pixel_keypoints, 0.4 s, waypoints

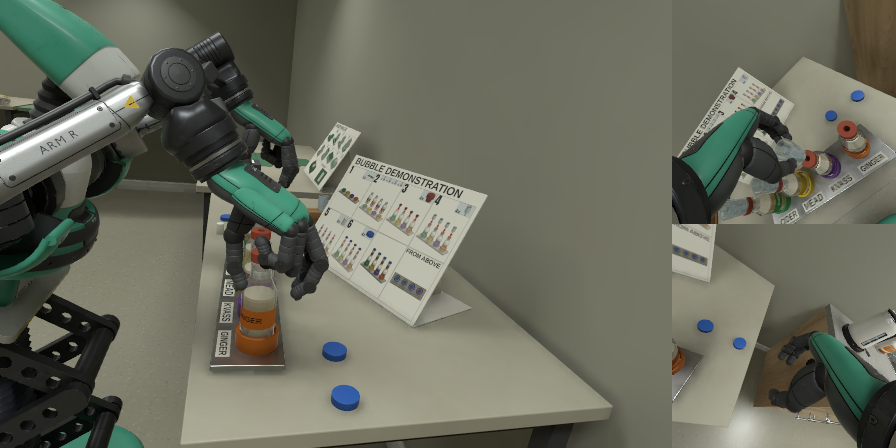R -73 64 478, -12 95 30, 99 10 7, 47, tips 15 15 124, 24 78 125, 6 78 125, -10 40 66, -21 39 59. L -120 -67 738, -12 95 30, -99 -9 -10, 26, tips 15 -26 124, 24 -66 125, 6 -67 125, -10 -43 56, -22 -42 51. Base. Camera 1231, 12 -95 -30

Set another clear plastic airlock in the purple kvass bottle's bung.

R442427500401579499466589500t500499500i500501500m500501500r500500500l500500499 L433338510419443504437446503t501485496i498509497m500505498r500500500l501501501 B500500500
